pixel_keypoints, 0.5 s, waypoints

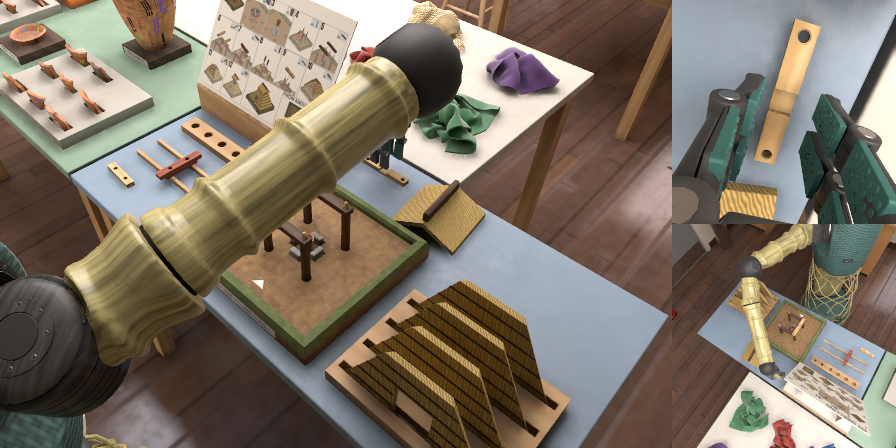R 119 -165 1348, 0 69 72, 70 -52 50, 38. Base. Camera 877, 0 -70 -72

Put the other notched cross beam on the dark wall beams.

R552351521540421519555405519 B500500500
